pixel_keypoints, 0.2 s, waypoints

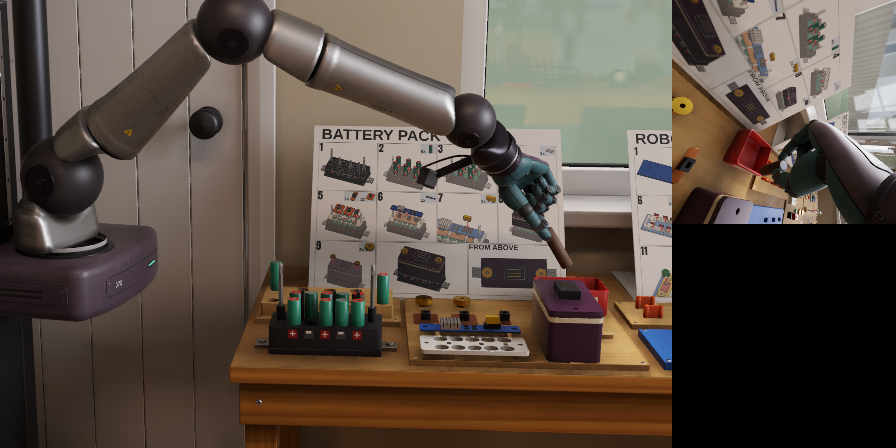R 316 10 1538, 56 83 5, 25 -22 94, 5, tips 15 32 124, 16 59 125, 7 45 63, -10 43 56, -22 42 51. Base. Camera 475, 1 -98 -22

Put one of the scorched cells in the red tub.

R678433512726527513726523510t501514496i502487496m500500500r500500500l500500500 B500500500
